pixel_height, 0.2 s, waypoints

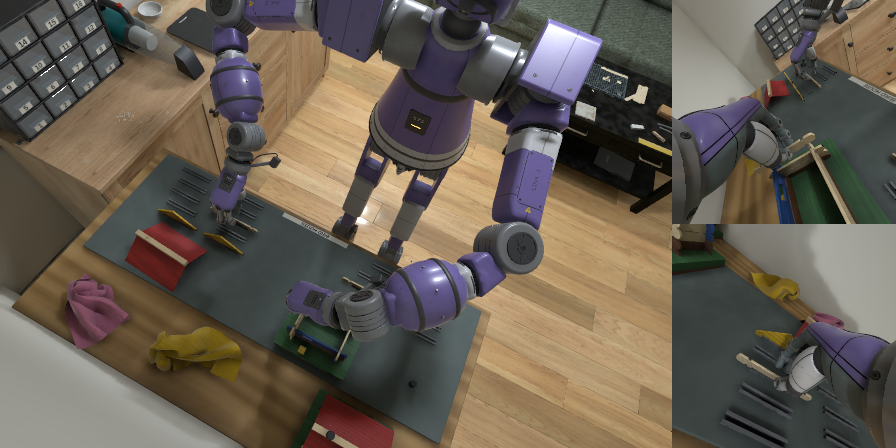R -174 928 498, -3 100 -6, -45 -7 -89, 13, tips 15 33 125, 23 61 126, 7 60 125, -10 40 66. L 24 842 239, -6 100 4, 90 7 -43, 0, tips 15 -40 124, 24 -54 125, 6 -54 125, -10 -42 56. Base. Camera 970, 9 88 46, 99 -11 0

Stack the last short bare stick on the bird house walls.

R232215042500500500501t500500500i500500500m500500500r500500500 L305305123499500500500t501488496i498506497m499506497r500501501
